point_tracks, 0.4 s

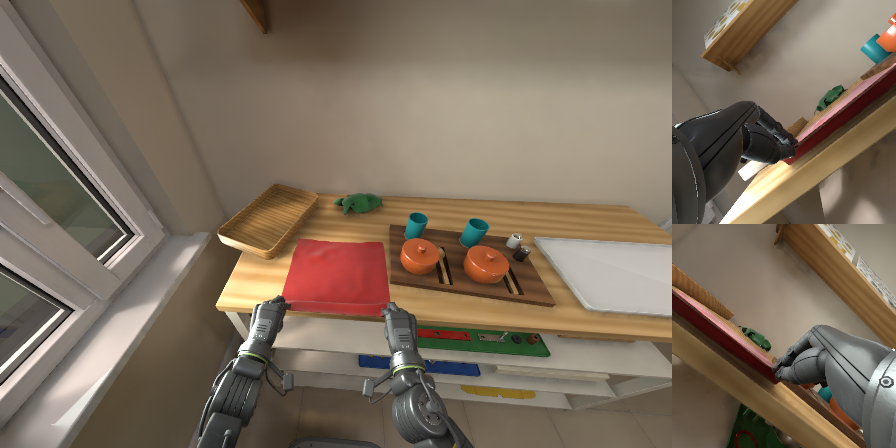R 123 214 546, -1 -2 100, 0 -100 -2, 0, tips 9 36 105, 18 40 105, 4 41 106, -9 36 47, -18 35 43. L -127 203 558, 12 -1 99, -10 99 2, 0, tips 12 -33 105, 21 -39 104, 5 -40 105, -8 -36 47, -18 -35 42. Base. Head 4 42. Camera 1416, 0 -74 -67
0: (400.2, 337.1, 0.426)
1: (385.3, 315.1, 0.546)
2: (385.3, 307.0, 0.545)
3: (0.009, 0.036, 0.105)
4: (0.018, 0.040, 0.105)
5: (0.004, 0.041, 0.106)
6: (-0.009, 0.036, 0.047)
7: (-0.018, 0.035, 0.043)
10: (262.7, 327.4, 0.438)
11: (283.5, 308.7, 0.558)
12: (284.2, 300.7, 0.557)
13: (0.012, -0.033, 0.105)
14: (0.021, -0.039, 0.104)
15: (0.005, -0.040, 0.105)
16: (-0.008, -0.036, 0.047)
17: (-0.018, -0.035, 0.042)
base: (0.000, 0.000, 0.000)
head: (0.070, 0.732)

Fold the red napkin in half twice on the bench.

0: (401.6, 292.2, 0.432)
1: (386.3, 292.5, 0.546)
2: (385.5, 284.1, 0.551)
3: (0.016, 0.061, 0.093)
4: (0.015, 0.028, 0.099)
5: (0.004, 0.030, 0.099)
10: (266.6, 283.7, 0.445)
11: (284.6, 286.5, 0.559)
12: (286.1, 278.3, 0.563)
13: (0.015, -0.058, 0.093)
14: (0.016, -0.030, 0.100)
15: (0.004, -0.029, 0.099)
16: (-0.009, -0.035, 0.047)
17: (-0.018, -0.035, 0.043)
